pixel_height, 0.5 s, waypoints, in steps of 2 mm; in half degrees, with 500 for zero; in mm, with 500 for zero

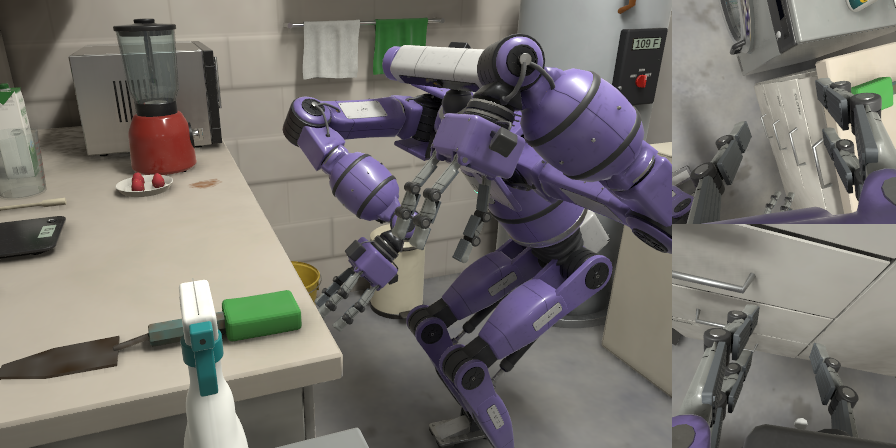R -29 614 1030, -70 67 -23, -31 0 95, 64. L 132 299 674, -38 89 -27, -86 -44 -24, 76. Camera 1327, -1 38 93, 100 2 0

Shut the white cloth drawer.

done
